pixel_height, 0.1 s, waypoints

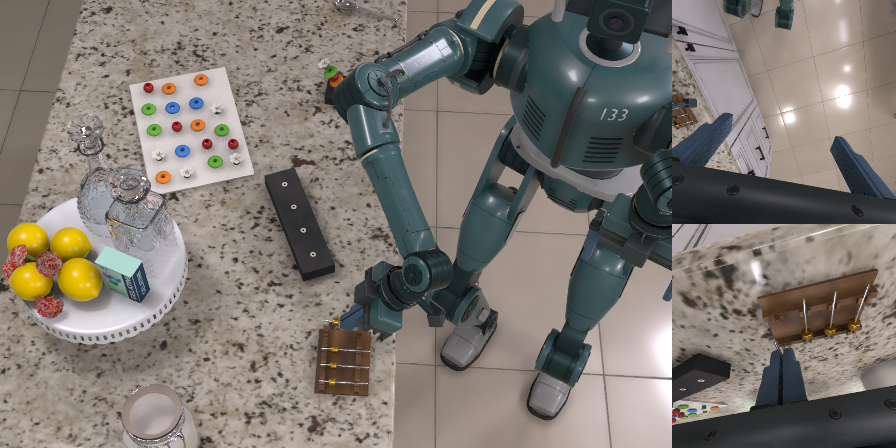R 26 1466 806, -57 82 3, -6 0 -100, 2. L 410 1173 726, 0 100 0, 84 0 -54, 110. Base. Camera 1526, 0 83 56, 100 0 0

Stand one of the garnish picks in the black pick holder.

R339295085498503481499 L628269353 B500500500
